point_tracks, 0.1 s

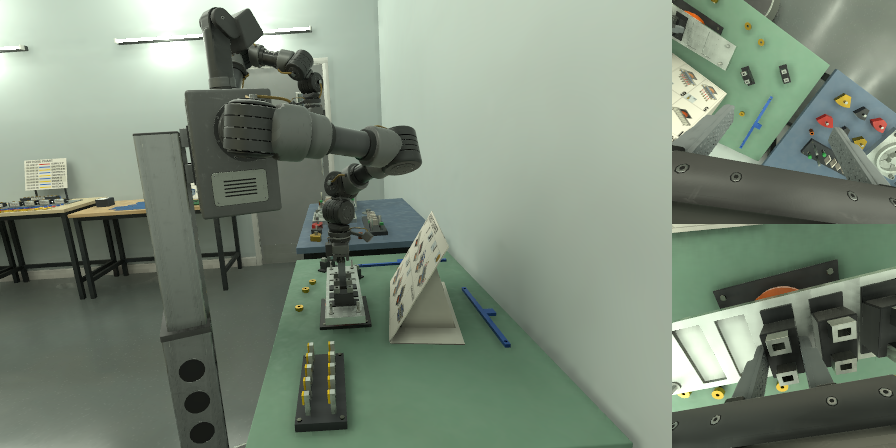R 19 166 1191, 6 97 22, 1 22 -97, 35. L -81 -314 1482, 6 97 23, -35 -19 92, 110. Base. Camera 552, -6 -97 -23
0: (339.1, 239.5, 1.164)
1: (341.0, 274.2, 1.218)
2: (341.5, 280.7, 1.164)
10: (311.4, 107.4, 1.454)
11: (308.9, 140.2, 1.541)
12: (319.1, 140.2, 1.422)
base: (0.000, 0.000, 0.000)

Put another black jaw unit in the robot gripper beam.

0: (339.2, 239.8, 1.165)
1: (341.3, 276.5, 1.201)
2: (341.4, 278.8, 1.182)
